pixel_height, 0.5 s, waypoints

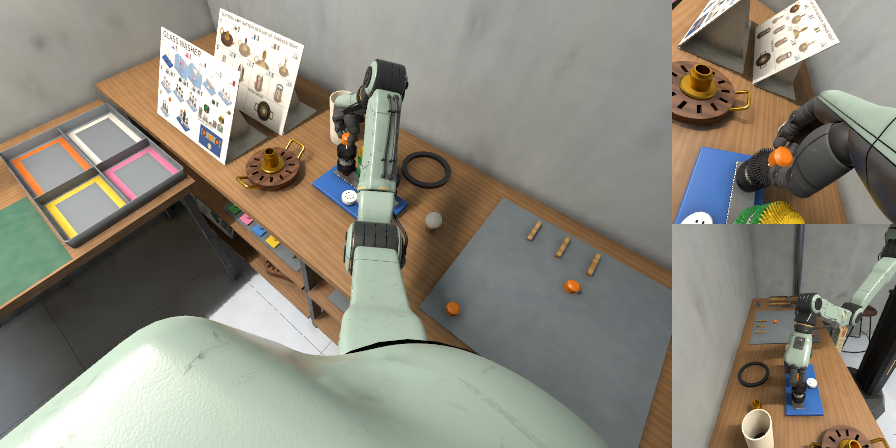R 33 592 702, 0 100 0, -40 0 92, 22, tips 20 36 148, 31 77 149, 7 78 149, -13 52 68. Base. Camera 767, 0 82 57, 100 0 0

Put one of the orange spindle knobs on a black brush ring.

R347140161500500500485t501516495i499492498m501492497r500500500
